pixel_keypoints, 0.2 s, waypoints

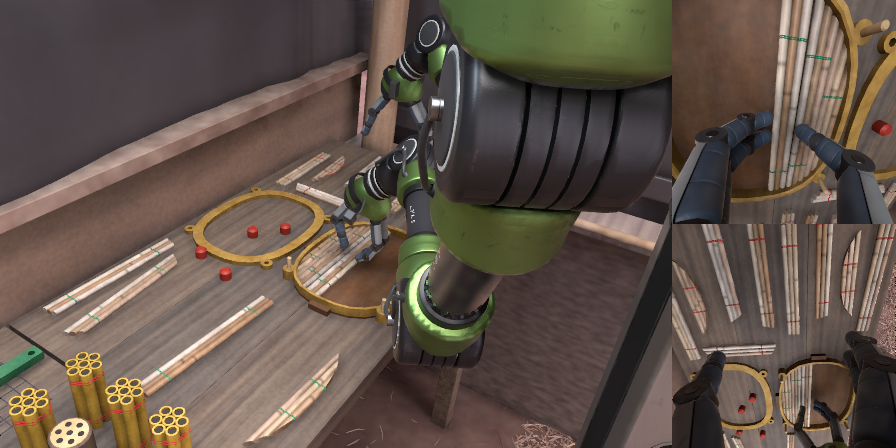R 129 -186 1283, -5 85 52, 85 31 -42, 126, tips 0 -75 146, 12 74 147, -12 74 147. L 35 44 1133, -20 78 59, -82 -47 34, 24, tips 0 21 145, 12 -20 146, -12 -21 147. Base. Camera 675, 5 -85 -53

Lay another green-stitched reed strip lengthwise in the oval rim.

L532461504504524506529547502t500507501i500493501m500494501 B500500500
